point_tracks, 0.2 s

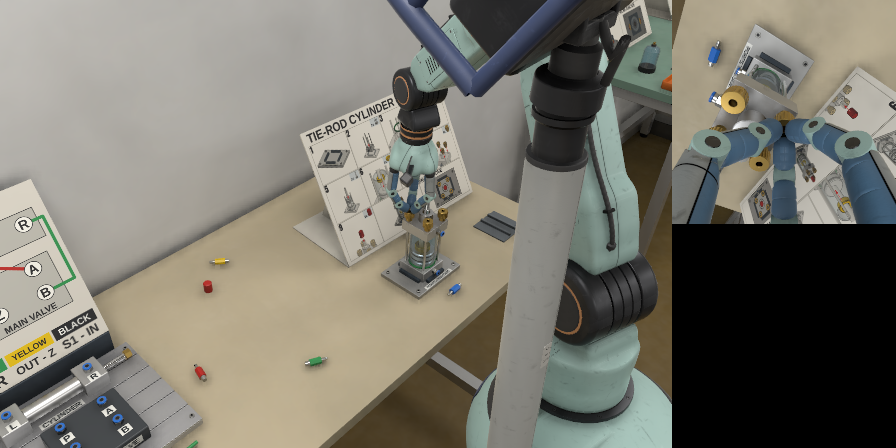R 146 -39 1265, 1 79 61, -72 -42 56, 4, tips 0 -10 147, 8 5 147, -9 5 147. Base. Camera 916, 0 -79 -61
0: (413.7, 150.6, 1.192)
1: (414.4, 205.8, 1.258)
2: (404.8, 200.7, 1.272)
3: (0.000, -0.010, 0.147)
4: (0.008, 0.005, 0.147)
5: (-0.009, 0.005, 0.147)
base: (0.000, 0.000, 0.000)

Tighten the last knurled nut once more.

0: (413.4, 153.9, 1.196)
1: (414.1, 208.6, 1.262)
2: (404.5, 203.6, 1.276)
